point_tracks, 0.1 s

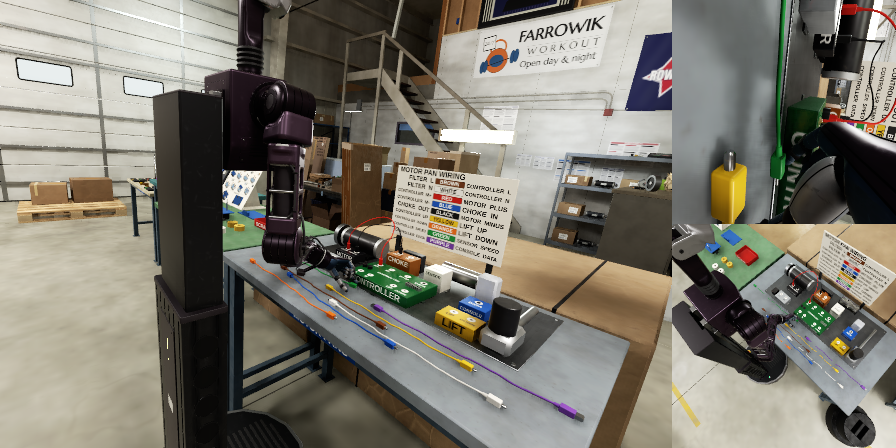R 49 201 1067, 62 76 -19, 48 -17 86, 41, tips 13 2 105, 13 76 105, 6 36 62, -8 34 55, -18 33 50. Base. Camera 463, 8 -97 -24
0: (327.5, 255.4, 1.090)
1: (345.5, 286.9, 1.040)
2: (353.7, 280.7, 1.093)
3: (0.013, 0.002, 0.105)
4: (0.013, 0.076, 0.105)
5: (0.006, 0.036, 0.062)
6: (-0.008, 0.034, 0.055)
7: (-0.018, 0.033, 0.050)
base: (0.000, 0.000, 0.000)

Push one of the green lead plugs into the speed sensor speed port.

0: (327.6, 256.0, 1.090)
1: (345.6, 287.6, 1.040)
2: (353.8, 281.4, 1.093)
3: (0.013, 0.003, 0.105)
4: (0.013, 0.077, 0.105)
